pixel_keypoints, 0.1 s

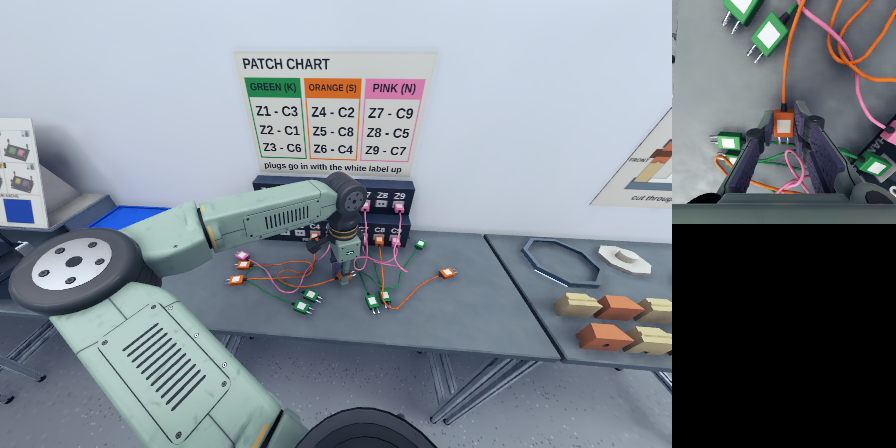R 16 132 592, 0 78 62, -33 -59 74, 24. Base. Camera 1360, 0 -78 -62

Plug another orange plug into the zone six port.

R505506460504564477503556450
